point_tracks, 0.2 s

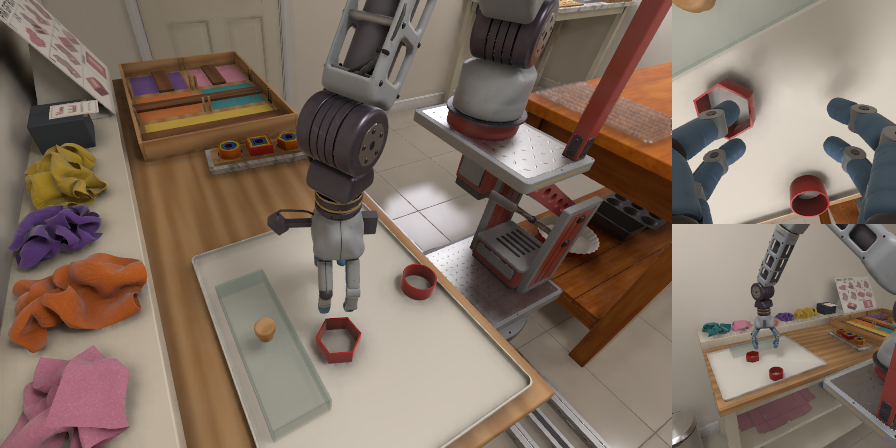R -3 88 559, -4 74 67, -11 -67 73, 71, tips 18 -43 146, 18 43 147, -18 43 146, -18 -43 146. Base. Camera 1359, 4 -74 -67
0: (336.2, 222.2, 0.479)
1: (335.9, 304.0, 0.526)
2: (330.0, 257.9, 0.593)
3: (0.018, -0.043, 0.146)
4: (0.018, 0.043, 0.147)
5: (-0.018, 0.043, 0.146)
6: (-0.018, -0.043, 0.146)
base: (0.000, 0.000, 0.000)

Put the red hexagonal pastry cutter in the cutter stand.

0: (351.8, 249.2, 0.445)
1: (349.6, 334.7, 0.491)
2: (343.2, 282.1, 0.559)
3: (0.018, -0.044, 0.146)
4: (0.018, 0.044, 0.147)
5: (-0.018, 0.044, 0.146)
6: (-0.018, -0.044, 0.146)
